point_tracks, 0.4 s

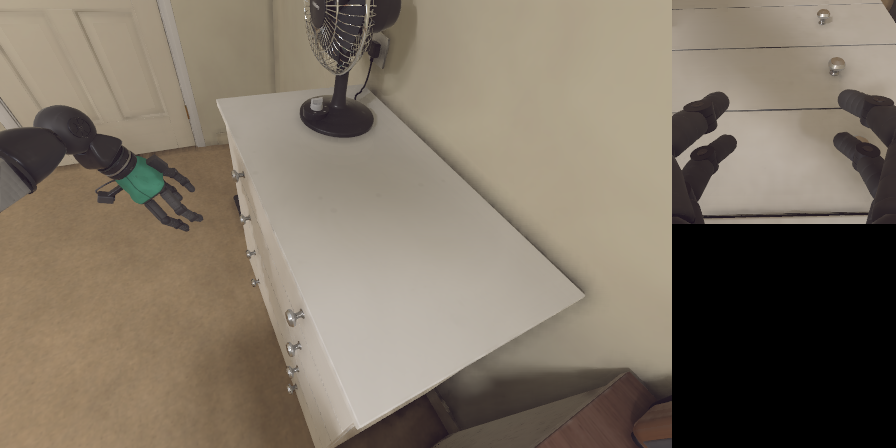R -334 -40 672, 34 43 83, -43 -72 55, 79, tips 19 -47 147, 18 47 147, -18 48 146, -18 -47 147. Camera 602, 12 -65 -75
0: (138.0, 175.1, 0.571)
1: (189.5, 221.1, 0.645)
2: (182.4, 190.8, 0.699)
3: (0.019, -0.047, 0.147)
4: (0.018, 0.047, 0.147)
5: (-0.018, 0.048, 0.146)
6: (-0.018, -0.047, 0.147)

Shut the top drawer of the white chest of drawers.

done
